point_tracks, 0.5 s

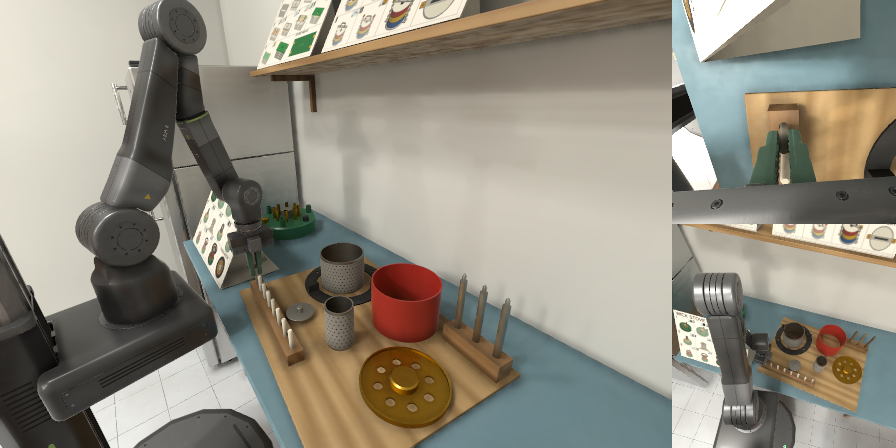R -225 130 863, 4 92 38, 86 -23 46, 9. Base. Camera 520, -4 -92 -39
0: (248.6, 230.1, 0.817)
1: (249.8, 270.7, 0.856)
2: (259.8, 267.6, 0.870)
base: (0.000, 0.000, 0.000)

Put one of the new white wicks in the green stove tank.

0: (250.0, 200.2, 0.796)
1: (251.8, 243.0, 0.836)
2: (261.1, 240.6, 0.848)
